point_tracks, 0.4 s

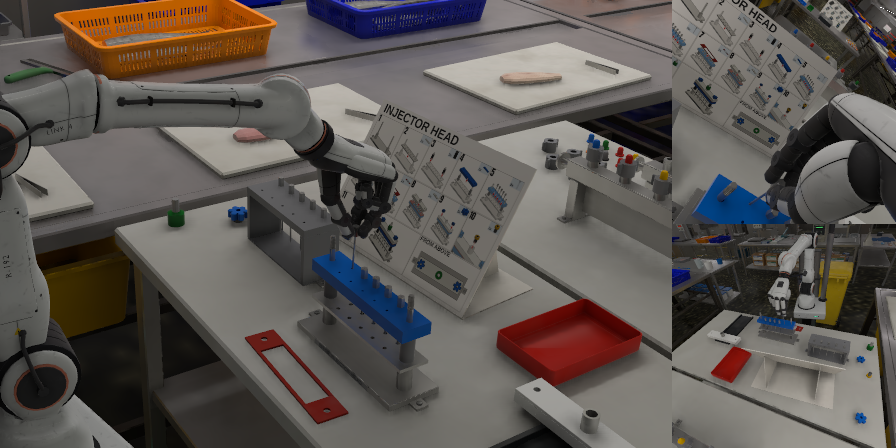R 31 2 1601, 4 86 51, 83 -31 46, 0, tips 21 54 177, 33 75 178, 8 75 178, -14 61 82, -31 58 74. Base. Camera 1811, 4 -89 -46
0: (351.0, 159.0, 1.540)
1: (348.5, 225.9, 1.596)
2: (358.5, 222.2, 1.606)
3: (0.021, 0.054, 0.177)
4: (0.033, 0.075, 0.178)
5: (0.008, 0.075, 0.178)
6: (-0.014, 0.061, 0.082)
7: (-0.031, 0.058, 0.074)
base: (0.000, 0.000, 0.000)

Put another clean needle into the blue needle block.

0: (350.6, 169.1, 1.548)
1: (348.2, 235.3, 1.605)
2: (358.1, 231.5, 1.614)
3: (0.022, 0.060, 0.175)
4: (0.033, 0.071, 0.177)
5: (0.008, 0.072, 0.177)
6: (-0.014, 0.061, 0.081)
7: (-0.030, 0.057, 0.075)
